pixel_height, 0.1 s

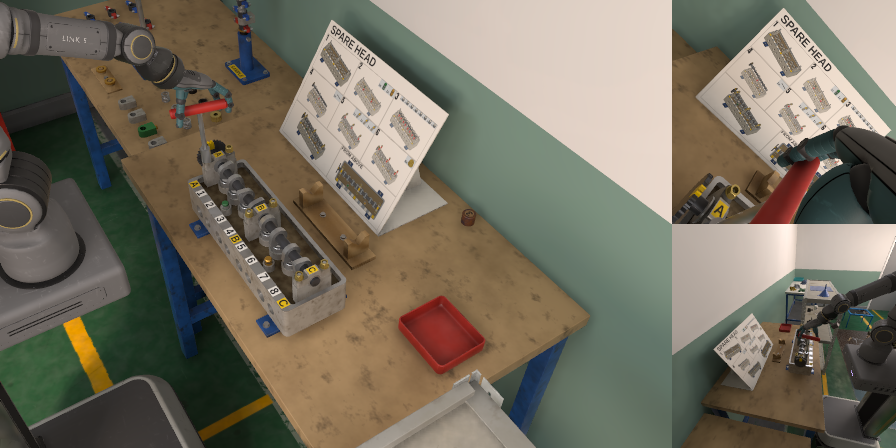R -246 835 1109, 0 100 0, 88 0 48, 81, tips 1 -7 102, 21 83 106, 4 93 104. Base. Camera 1101, 1 72 70, 100 -2 0

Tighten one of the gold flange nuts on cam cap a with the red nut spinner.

R200113266500515500480t511517505i496492501m499488502 B500500500
